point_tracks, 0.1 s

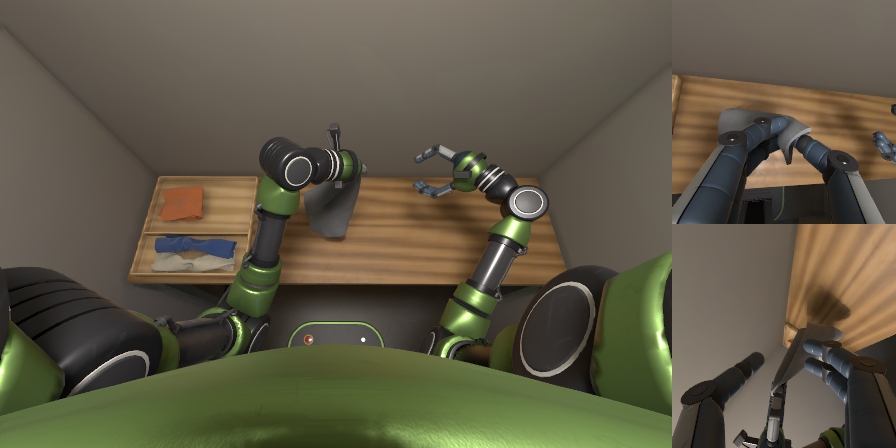R 212 -130 721, -72 -12 68, 12 95 29, 43, tips 0 -30 145, 12 30 146, -12 30 146. L 26 -126 691, 17 -11 98, 99 -1 -17, 0, tips 0 8 146, 12 -5 148, -12 -5 147. Base. Head 0 66. Camera 918, 0 -41 -91
0: (469.8, 170.7, 0.640)
1: (419.4, 158.2, 0.712)
2: (420.2, 183.5, 0.730)
3: (0.000, -0.030, 0.145)
4: (0.012, 0.030, 0.146)
5: (-0.012, 0.030, 0.146)
10: (337.9, 166.0, 0.573)
11: (350.0, 170.1, 0.689)
12: (341.7, 170.5, 0.693)
13: (0.000, 0.008, 0.146)
14: (0.012, -0.005, 0.148)
15: (-0.012, -0.005, 0.147)
base: (0.000, 0.000, 0.000)
head: (0.001, 1.150)

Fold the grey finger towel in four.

0: (470.9, 180.1, 0.663)
1: (421.8, 166.8, 0.734)
2: (420.8, 191.2, 0.747)
3: (0.000, -0.030, 0.146)
5: (-0.012, 0.029, 0.147)
10: (334.6, 157.5, 0.568)
11: (345.8, 165.4, 0.685)
12: (337.5, 166.4, 0.688)
13: (0.000, -0.022, 0.127)
14: (0.012, 0.019, 0.133)
15: (-0.012, 0.018, 0.133)
head: (0.002, 1.149)
